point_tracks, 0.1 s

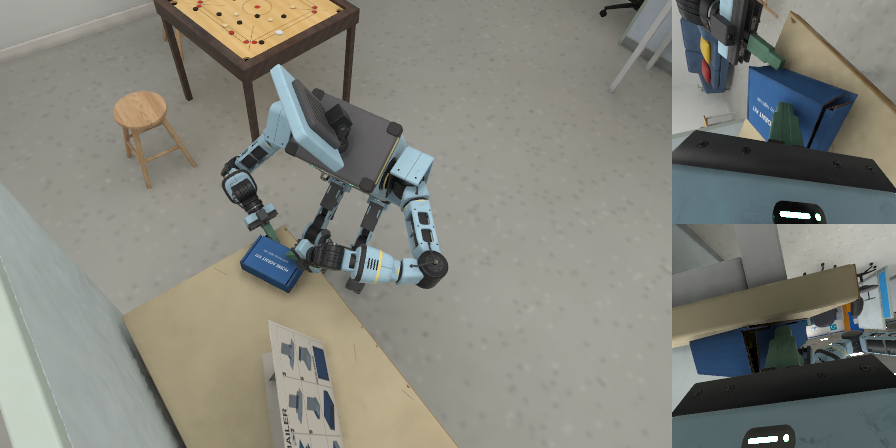R -215 57 1604, 54 84 -2, 79 -50 36, 0. L -153 104 1516, -68 1 74, 52 71 47, 0. Base. Camera 2251, 4 -55 -83
0: (256.2, 210.7, 1.607)
1: (271.9, 240.6, 1.601)
2: (276.7, 237.7, 1.608)
10: (312.2, 255.6, 1.428)
11: (291.0, 256.2, 1.521)
12: (287.6, 252.1, 1.511)
base: (0.000, 0.000, 0.000)

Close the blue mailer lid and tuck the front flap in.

0: (256.6, 210.6, 1.607)
1: (272.2, 240.5, 1.600)
2: (276.9, 237.7, 1.607)
10: (312.2, 255.8, 1.429)
11: (291.0, 256.3, 1.522)
12: (287.6, 252.2, 1.512)
